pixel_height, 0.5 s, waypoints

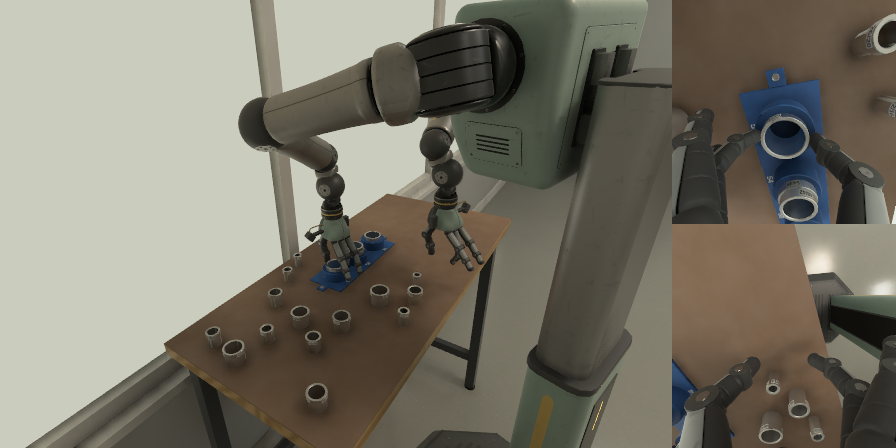R 268 562 926, 2 100 -2, 63 -3 -78, 54, tips 0 -37 145, 23 103 129, 0 35 147, -23 103 129. L -30 593 956, 1 100 -2, -64 2 77, 54, tips 0 37 145, 23 -84 143, 0 -34 146, -23 -78 145. Base. Camera 645, -2 44 90, 100 5 0

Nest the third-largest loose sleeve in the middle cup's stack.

R420272078500500500499t500501500i500501499m500500500r500501499 L331257080500514500507t500502500i500485489m500495501r500480489 B500500500
